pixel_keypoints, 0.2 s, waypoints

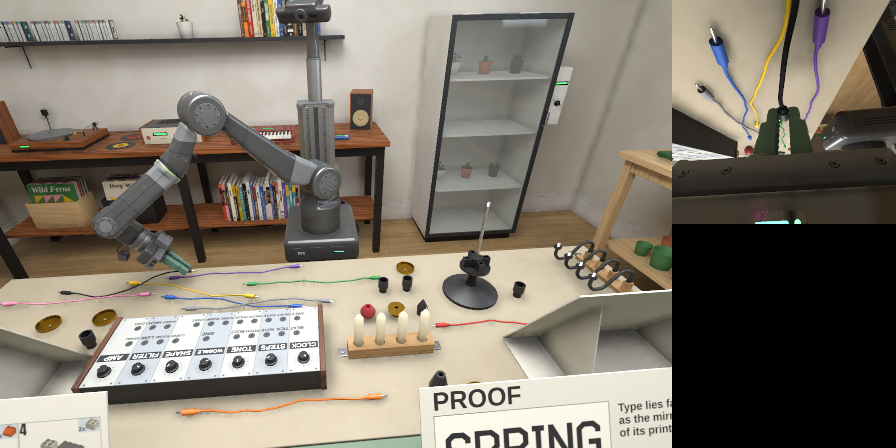R -442 129 1017, 67 62 41, -9 -48 87, 10. Base. Camera 668, -2 -87 -49

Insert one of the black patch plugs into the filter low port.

R301509474336552482338546473 B500500500
